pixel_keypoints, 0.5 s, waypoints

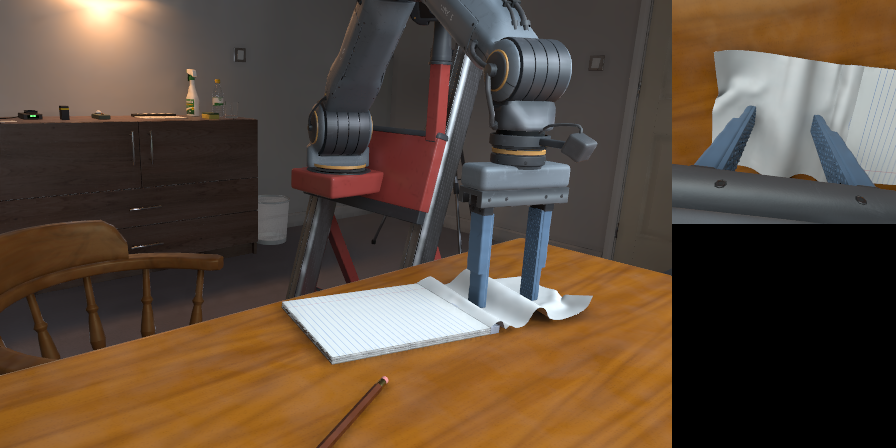R 215 88 713, -3 97 23, -93 6 -36, 70. Camera 264, 3 -97 -24

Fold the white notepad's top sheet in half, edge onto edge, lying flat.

R667450490676585482639591498
